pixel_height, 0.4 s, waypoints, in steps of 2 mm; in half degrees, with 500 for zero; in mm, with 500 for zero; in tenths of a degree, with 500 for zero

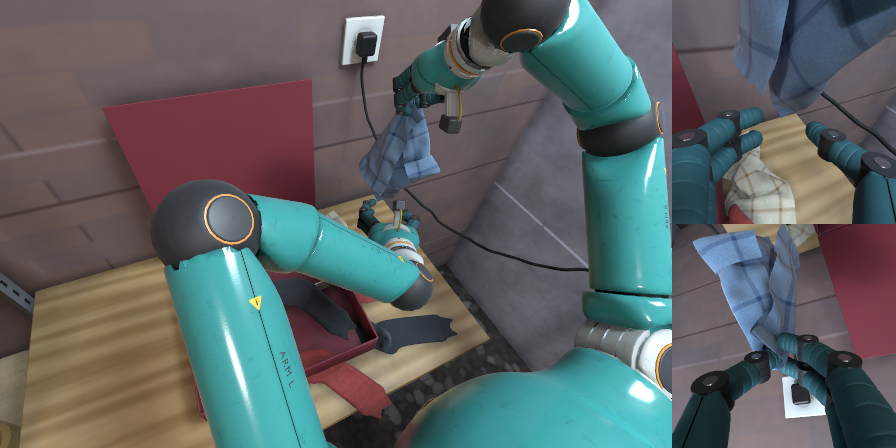R 140 259 489, -16 76 63, -98 -5 -18, 0, tips 0 -9 145, 12 2 147, -12 1 145. L 143 486 468, 1 31 95, 100 0 -1, 37, tips 0 28 145, 12 -26 147, -12 -27 147. Base. Camera 1447, 6 75 65, 100 -8 0

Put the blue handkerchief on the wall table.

R409102594t500515493i500487494m500491496 L383203501501483501491t500495499i500505499m500503499
